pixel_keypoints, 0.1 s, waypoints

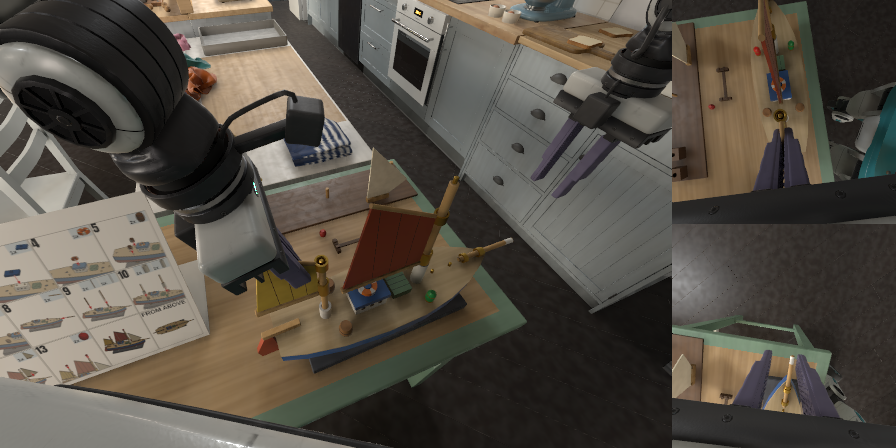R 382 -75 492, -1 63 78, 37 72 -58, 36. L -48 62 348, 26 53 81, 36 72 -59, 3. Base. Head 9 51. Camera 572, 0 -63 -77

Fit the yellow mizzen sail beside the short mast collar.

R763343500 L416508533464588529460570520 B500500500
